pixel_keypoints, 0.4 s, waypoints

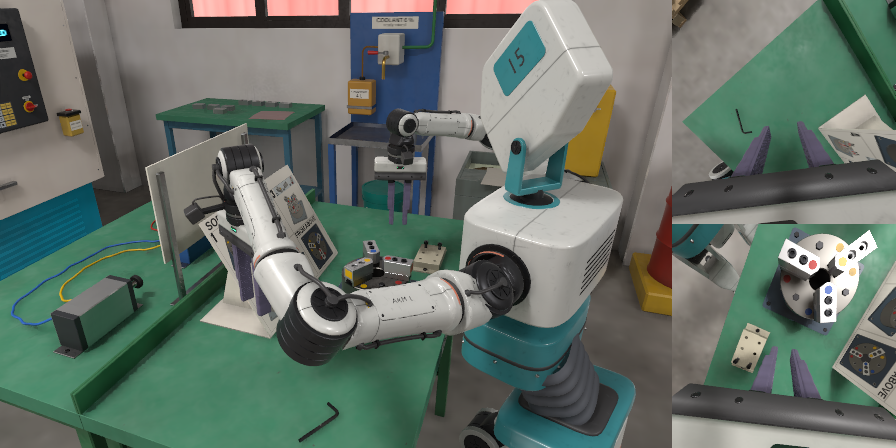R 166 -13 1296, 2 91 42, -100 -2 9, 24. L -148 139 884, 2 90 43, -63 -32 71, 50. Base. Camera 697, -2 -91 -42

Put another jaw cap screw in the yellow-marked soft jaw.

R588448575594505576579507569 L412525500409600500429625500 B500500500
